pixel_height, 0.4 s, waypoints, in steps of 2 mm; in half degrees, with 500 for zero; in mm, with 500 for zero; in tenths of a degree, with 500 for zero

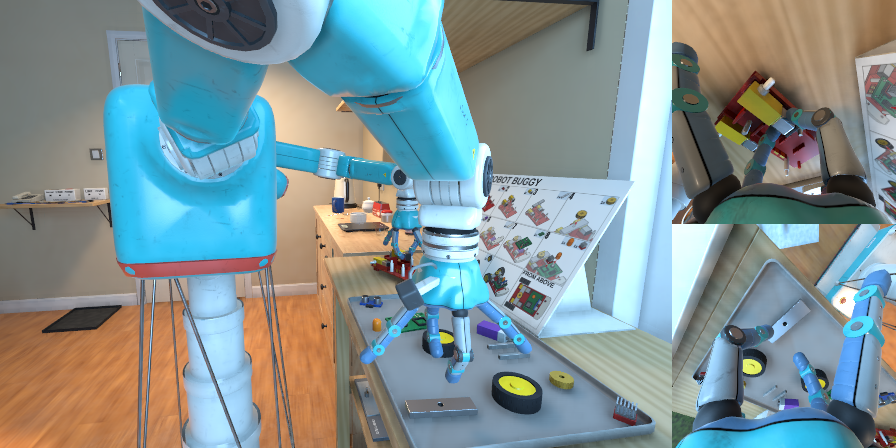R 124 229 376, 0 100 0, -6 0 100, 35, tips 0 -24 123, 92 0 112, 0 24 123, -96 0 109. L 190 252 936, 0 100 2, 89 -1 46, 11, tips 0 12 123, 95 0 109, 0 -12 123, -97 0 108. Base. Camera 1111, 0 17 98, 100 1 0

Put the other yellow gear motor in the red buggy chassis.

R443358441t500500500i503500497m500501500r500500500 L405254428500500500489t500475481i503500497m500535469r499500499 B500500500
